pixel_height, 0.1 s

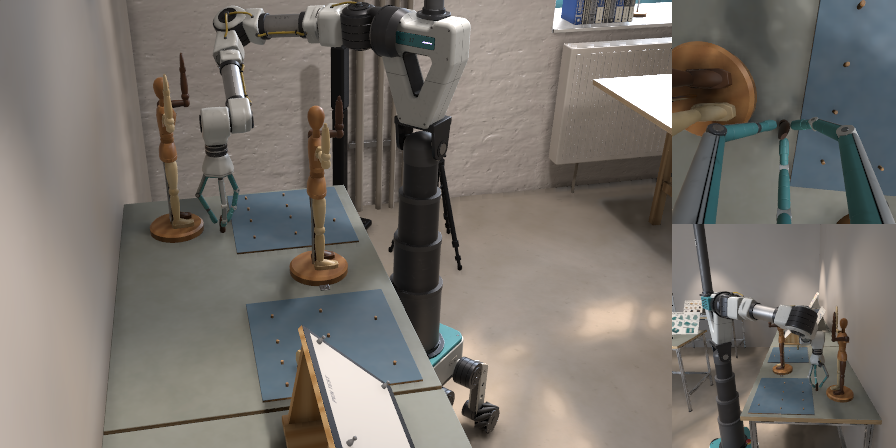R -324 1020 1946, 0 100 0, 98 0 -21, 24, tips 0 -20 198, 16 9 198, -15 9 198. Base. Camera 1050, 0 47 88, 100 0 0

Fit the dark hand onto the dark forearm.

R222225013500500500506t500498502i503502502m496502502 B500500500
